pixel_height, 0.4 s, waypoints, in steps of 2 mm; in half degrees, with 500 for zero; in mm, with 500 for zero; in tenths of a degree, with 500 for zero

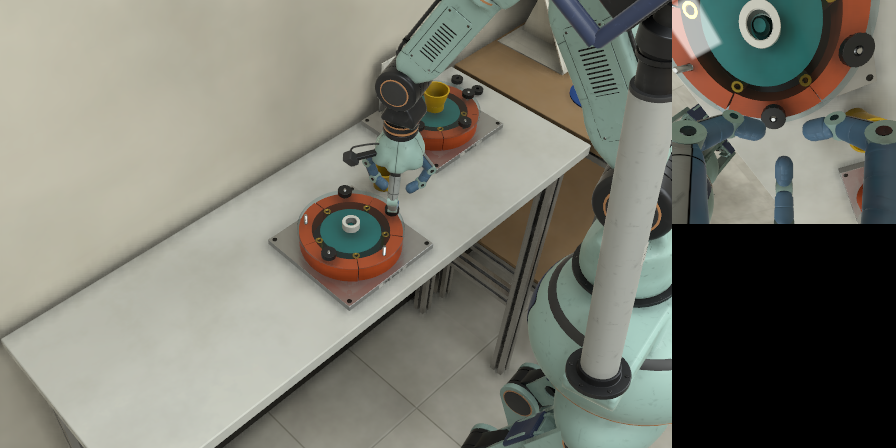R 115 1009 1046, 1 100 0, 18 0 98, 39, tips 0 -27 133, 23 14 132, -24 14 133. Base. Camera 1932, 0 72 69, 100 -1 0

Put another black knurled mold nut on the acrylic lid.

R414162471500450500499t500500500i500500500m500500500 B500500500
